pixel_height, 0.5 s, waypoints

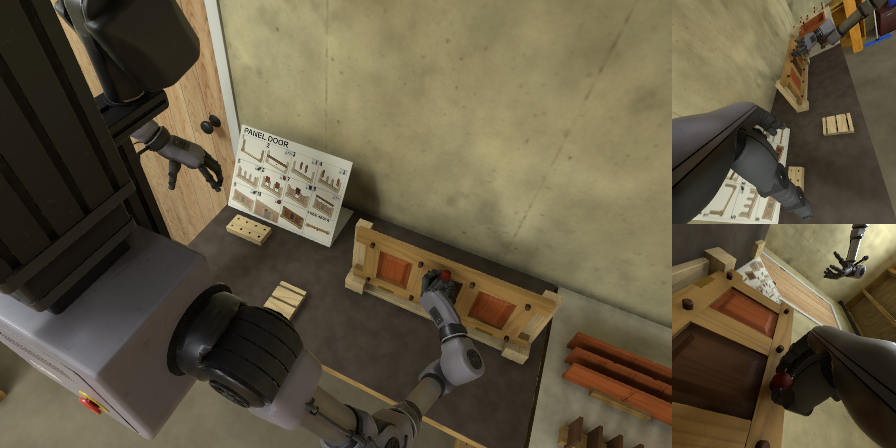R 299 910 627, 45 1 89, -87 -21 44, 21, tips 14 29 124, 22 63 125, 5 65 125, -12 42 56, -28 40 51. L -344 767 813, -1 100 0, -100 -1 -6, 96, tips 15 12 123, 26 -105 124, 5 -106 125, -16 -106 122, -40 -102 103. Base. Camera 1141, 2 74 67, 100 -2 0

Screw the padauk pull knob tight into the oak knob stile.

R443278233554502607485t505531488i499484494m500482492r500500500l500500499 L194184374 B500500500
